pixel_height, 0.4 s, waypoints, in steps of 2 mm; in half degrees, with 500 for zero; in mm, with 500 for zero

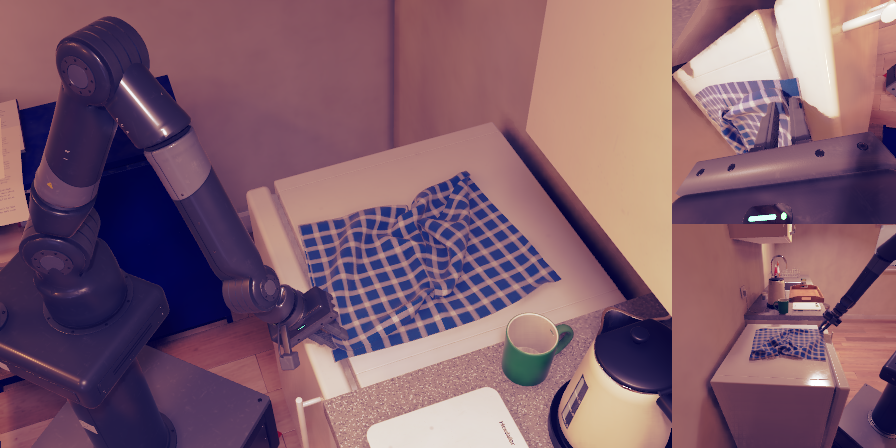R -55 1164 799, 55 82 14, -80 57 -20, 16. Camera 2038, -3 74 68, 100 5 0

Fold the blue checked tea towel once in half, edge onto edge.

R331334442500500500516
